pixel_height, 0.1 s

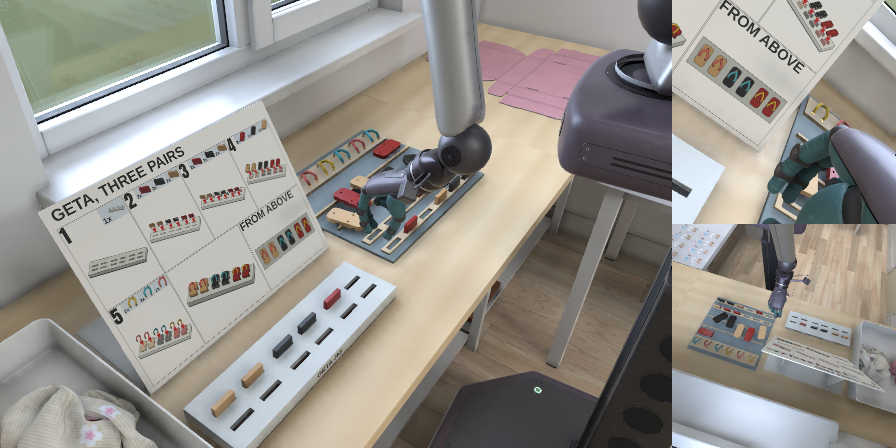R 76 614 778, -5 100 4, -79 -6 61, 19, tips 15 29 124, 24 64 126, 6 64 126, -10 40 65, -21 39 57. Base. Camera 703, 0 61 79, 100 0 0

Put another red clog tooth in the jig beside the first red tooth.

R398210088500500500500t500500500i500500500m500501500r500500501l500500502 B500500500
